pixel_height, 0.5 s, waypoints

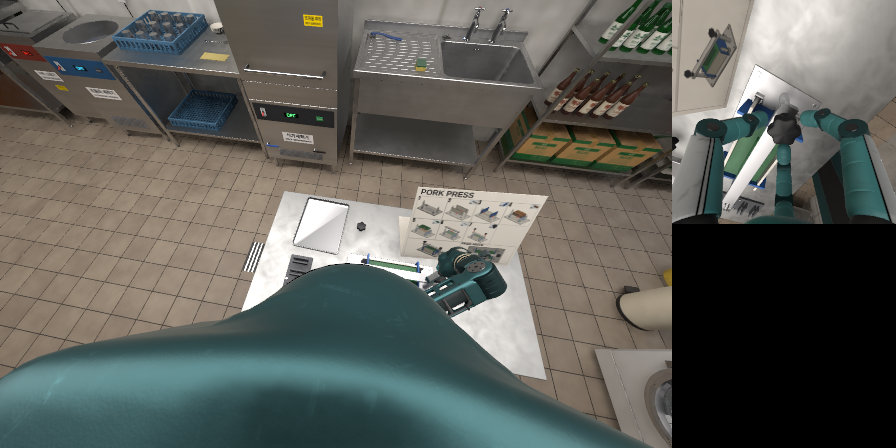R 337 719 200, 0 100 0, -18 0 -98, 45, tips 0 -30 152, 27 15 152, -27 16 152. Base. Camera 865, 0 88 48, 100 0 0

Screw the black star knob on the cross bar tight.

R439276146500500500476t500510498i488493496m511494496 B500500500
